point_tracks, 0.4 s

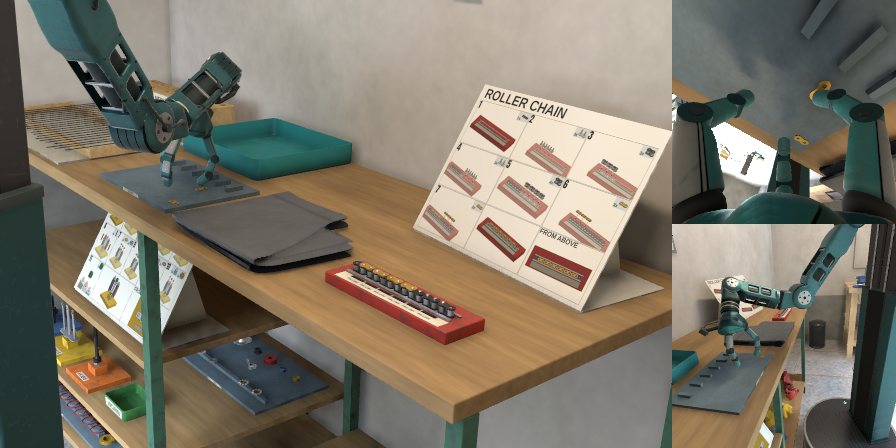R -323 -100 1798, -23 94 27, 68 35 -64, 78, tips 0 -48 152, 40 23 153, -42 24 153. Base. Camera 551, 3 -94 -33
0: (188.4, 117.7, 1.765)
1: (164.6, 166.8, 1.829)
2: (191.8, 181.9, 1.767)
3: (0.000, -0.048, 0.152)
4: (0.040, 0.023, 0.153)
5: (-0.042, 0.024, 0.153)
base: (0.000, 0.000, 0.000)

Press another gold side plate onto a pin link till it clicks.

0: (196.7, 114.8, 1.766)
1: (182.8, 167.4, 1.828)
2: (204.6, 176.8, 1.778)
3: (0.000, -0.028, 0.136)
4: (0.042, 0.024, 0.153)
5: (-0.025, 0.014, 0.137)
